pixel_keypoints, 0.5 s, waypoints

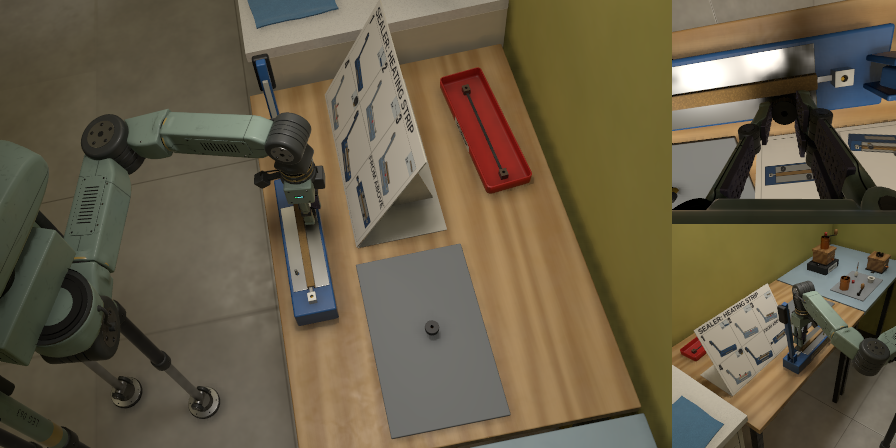R -55 -27 1487, 11 49 86, -1 -87 50, 24. Base. Camera 1351, -12 -49 -86

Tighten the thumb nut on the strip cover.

R463430500472496497472460502 B500500500
